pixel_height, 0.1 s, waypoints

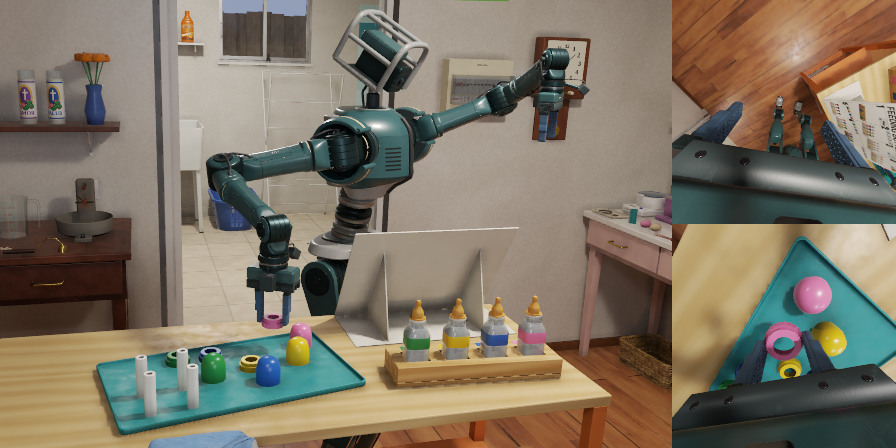R -122 606 1493, 0 100 -1, 96 0 -27, 50. L 604 232 1995, 0 100 0, -48 0 -88, 110. Base. Camera 689, 1 25 97, 100 -3 0

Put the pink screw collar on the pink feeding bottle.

R291285160501501500492 L546134458 B500500500
